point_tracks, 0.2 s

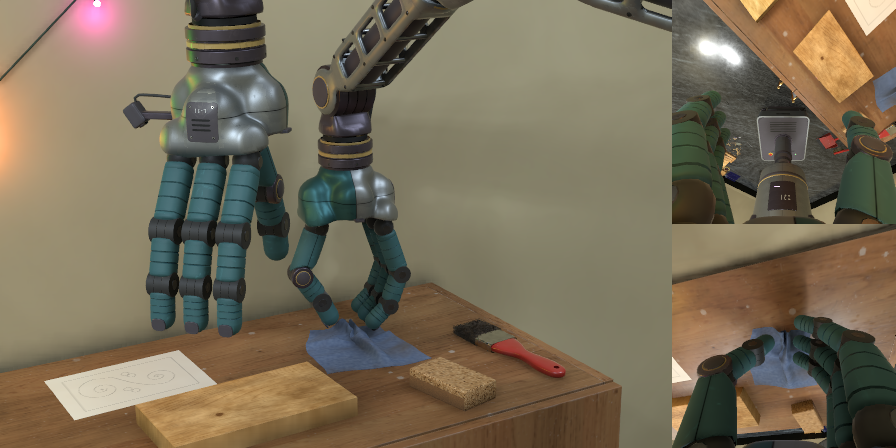R 19 132 1773, 2 96 29, 96 -10 27, 32, tips 0 -31 232, 37 29 234, 0 29 235, -37 29 234. L -108 52 1242, 3 96 28, 30 -28 91, 202, tips 0 120 232, 37 -117 234, 0 -117 234, -37 -117 234. Camera 677, -3 -96 -29
0: (345.9, 233.7, 1.739)
1: (331.5, 308.0, 1.766)
2: (362.7, 304.2, 1.780)
3: (0.000, -0.031, 0.232)
4: (0.037, 0.029, 0.234)
5: (0.000, 0.029, 0.235)
6: (-0.037, 0.029, 0.234)
10: (231.8, 164.9, 1.208)
11: (272.5, 240.8, 1.343)
12: (196.7, 304.8, 1.141)
13: (0.000, 0.120, 0.232)
14: (0.037, -0.117, 0.234)
15: (0.000, -0.117, 0.234)
16: (-0.037, -0.117, 0.234)

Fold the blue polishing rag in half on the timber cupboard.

0: (347.6, 233.0, 1.726)
1: (332.9, 308.0, 1.753)
2: (365.2, 303.9, 1.768)
3: (0.000, -0.032, 0.232)
4: (0.037, 0.030, 0.234)
5: (0.000, 0.030, 0.234)
6: (-0.037, 0.030, 0.234)
10: (231.8, 165.1, 1.208)
11: (272.4, 240.8, 1.343)
12: (196.6, 305.1, 1.141)
